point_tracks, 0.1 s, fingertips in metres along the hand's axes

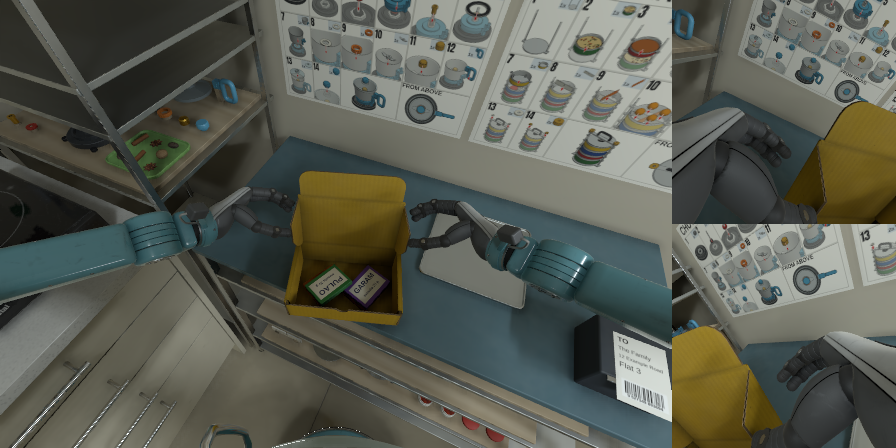R 149 5 587, -89 13 44, 22 -71 66, 57, tips 14 10 124, 21 81 125, 4 81 125. L -95 -14 602, 90 26 34, 5 73 -68, 56, tips 15 -10 124, 21 -81 125, 4 -81 125. Base. Head 0 52. Camera 620, 0 -62 -79
0: (487.2, 216.4, 0.534)
1: (414.6, 241.4, 0.561)
2: (416.8, 211.4, 0.612)
3 thumb: (0.014, 0.010, 0.124)
4 index: (0.021, 0.081, 0.125)
5 middle: (0.004, 0.081, 0.125)
10: (219.6, 197.6, 0.561)
11: (283.4, 230.9, 0.576)
12: (285.9, 202.0, 0.628)
13 thumb: (0.015, -0.010, 0.124)
14 index: (0.021, -0.081, 0.125)
15 middle: (0.004, -0.081, 0.125)
base: (0.000, 0.000, 0.000)
head: (0.000, 0.908)

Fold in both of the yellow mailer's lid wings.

0: (475.1, 210.2, 0.543)
1: (406.8, 241.5, 0.561)
2: (404.8, 210.3, 0.614)
3 thumb: (0.015, 0.008, 0.125)
4 index: (0.021, 0.082, 0.125)
5 middle: (0.004, 0.082, 0.125)
10: (231.2, 192.8, 0.568)
11: (290.6, 231.5, 0.574)
12: (297.3, 202.1, 0.626)
13 thumb: (0.016, -0.008, 0.124)
15 middle: (0.004, -0.082, 0.125)
head: (0.002, 0.908)
